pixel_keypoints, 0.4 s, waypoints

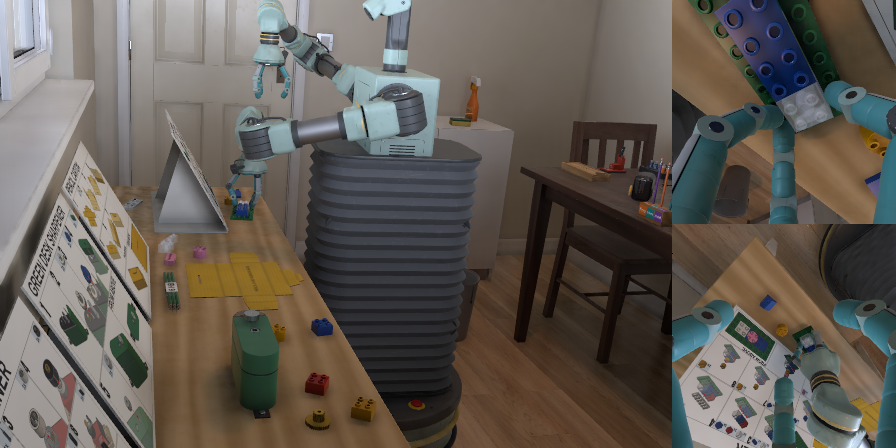R -215 -412 2252, -7 96 28, 53 27 -80, 83, tips 0 -50 147, 43 24 147, -43 25 147. L -255 -64 2127, -7 96 28, -99 -5 -9, 25, tips 0 42 146, 5 -6 145, -10 -6 147. Base. Camera 598, 7 -95 -29

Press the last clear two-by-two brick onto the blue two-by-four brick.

R433245500424300502440306498t500500500i500500500m500499500 L416390491406450491424451492t500500500i503501502m501501500 B500500500
